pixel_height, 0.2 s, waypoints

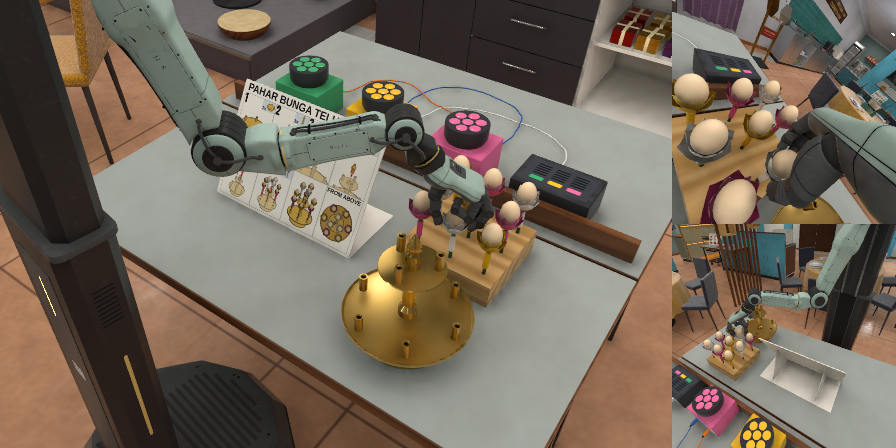R 250 891 1036, 0 100 0, 99 0 -12, 49, tips 19 21 149, 30 89 150, 8 88 150, -13 51 67. Base. Camera 1060, 0 66 75, 100 0 0

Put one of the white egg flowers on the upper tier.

R455217172500500500486t501515498i499492499m500492498r500500500 B500500500
